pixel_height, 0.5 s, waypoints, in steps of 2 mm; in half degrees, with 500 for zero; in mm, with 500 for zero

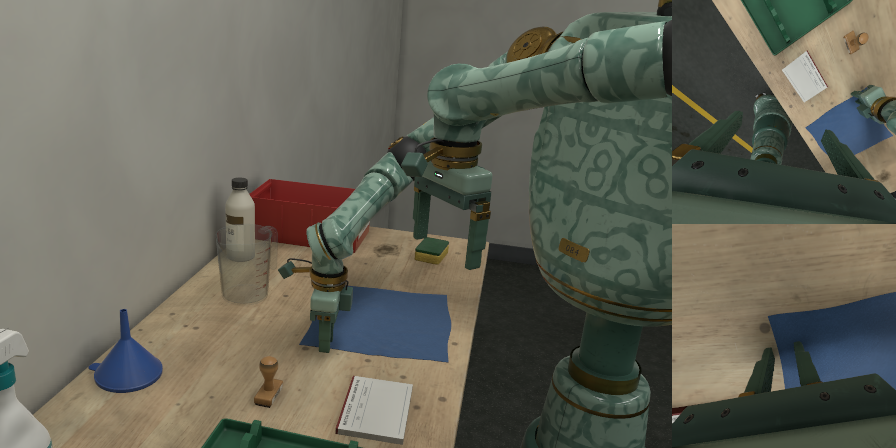R 4 657 1106, -1 100 3, 15 -3 99, 28. L 170 358 878, 0 100 0, -49 0 87, 110. Camera 1570, 1 35 94, 100 -3 0

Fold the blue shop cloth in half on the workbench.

R325341455500500500477 L444244606
